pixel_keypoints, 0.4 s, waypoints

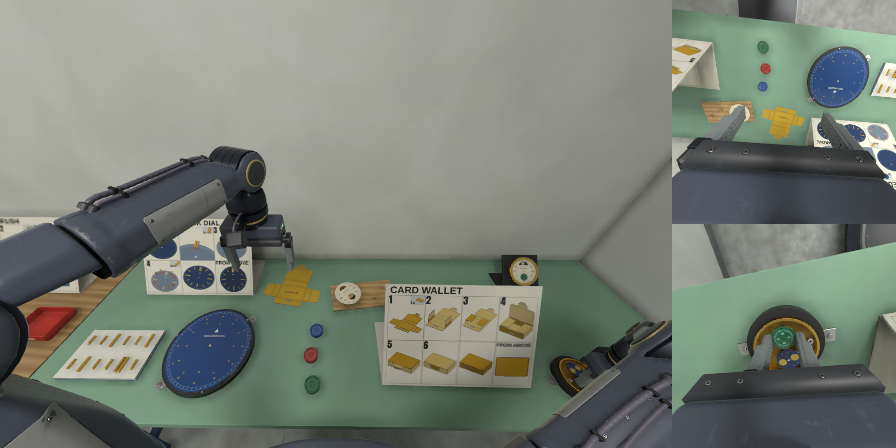R 702 439 639, 0 80 60, -99 -6 8, 34. L -161 90 512, 0 80 60, -100 0 0, 110. Base. Camera 1621, 0 -80 -60

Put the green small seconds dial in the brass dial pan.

R781707501753735504745734500 L414493499398559499456559499 B500500500
